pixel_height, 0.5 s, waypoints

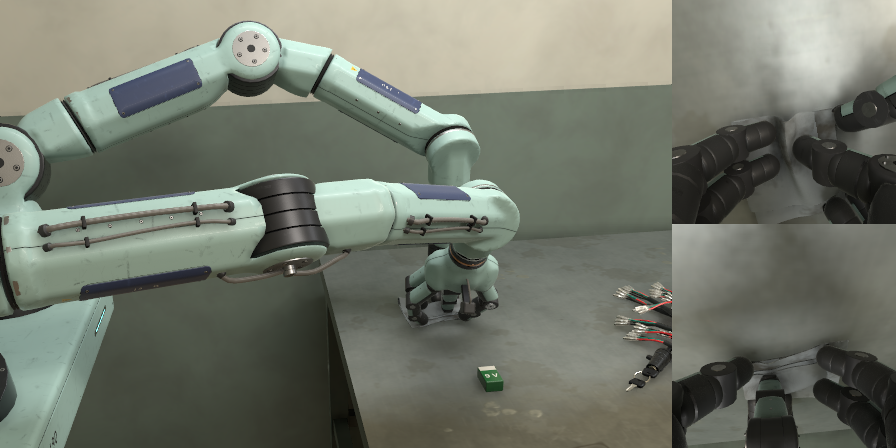R 169 579 1219, -10 80 59, -99 -12 -2, 51, tips 0 -37 176, 15 36 178, -15 37 178. L 180 583 1278, 0 100 3, 1 3 -100, 11, tips 0 19 173, 15 -16 176, -15 -15 176. Camera 606, -1 32 95, 100 3 0

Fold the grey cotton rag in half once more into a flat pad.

R443311024500500500503t500497501i500500499m500500500 L445297021500500500489t500493500i500506500m500506499
